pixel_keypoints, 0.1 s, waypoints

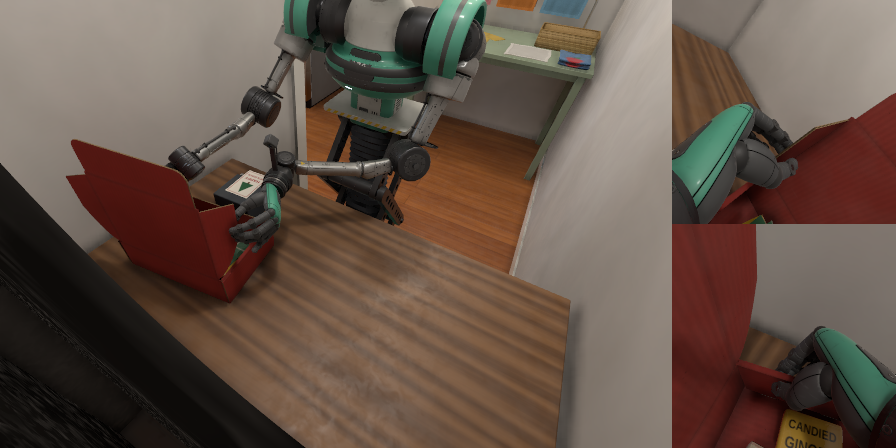R -498 9 851, -24 93 27, -92 -31 26, 4, tips 14 33 125, 19 51 126, 4 53 126, -12 52 122, -29 51 110. L -212 7 696, -77 52 -38, -64 -55 54, 12, tips 15 -31 124, 20 -58 126, 5 -58 125, -13 -55 122, -29 -92 108. Base. Camera 694, 4 -71 -70

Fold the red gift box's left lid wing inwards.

R310438505308507506303503504t503534485i500481491m500498499r501497499l502495498 L440458508388489517398508503t500505500i501484497m499489499r500484499l501495498 B500500500
